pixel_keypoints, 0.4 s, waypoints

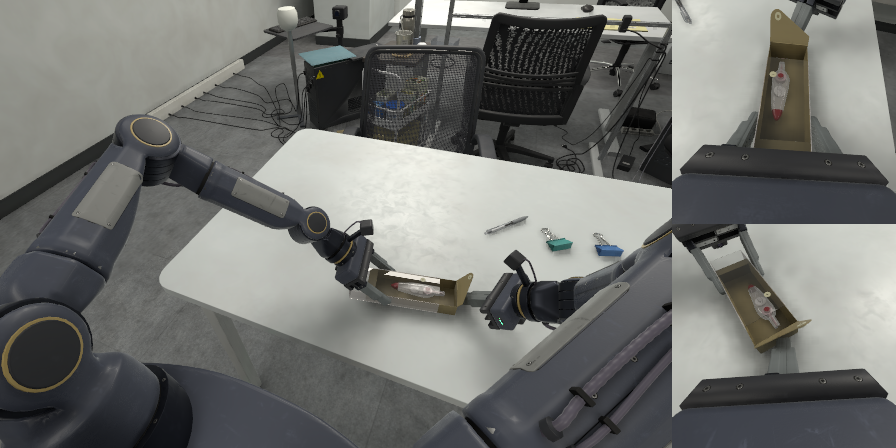R 272 157 742, -54 14 83, 66 -54 52, 0. L 112 134 775, 75 58 32, -23 68 -70, 70. Camera 659, -5 -73 -69

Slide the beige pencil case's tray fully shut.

R664608510609611506614599510 L510545498547612503552568496
